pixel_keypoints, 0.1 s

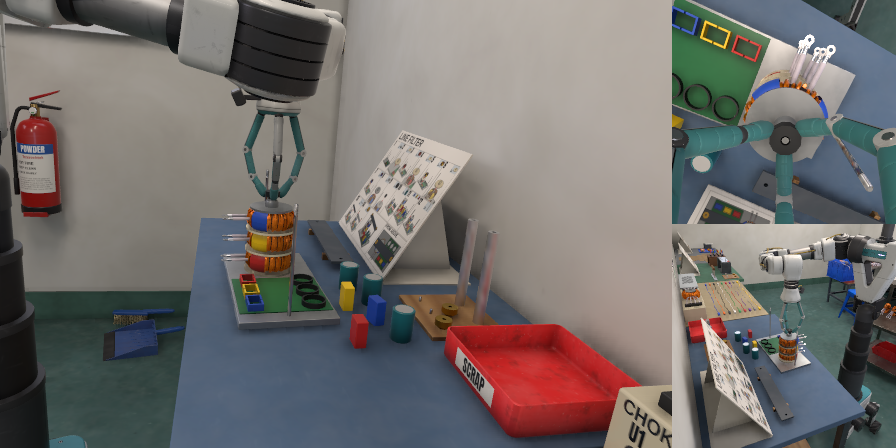R -117 -59 946, -9 96 27, -16 -29 94, 21, tips 0 -17 198, 16 9 199, -14 8 199. Base. Camera 373, 9 -96 -27

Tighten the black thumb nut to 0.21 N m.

R440354499436453507436448492t500511497i484490493m515492494
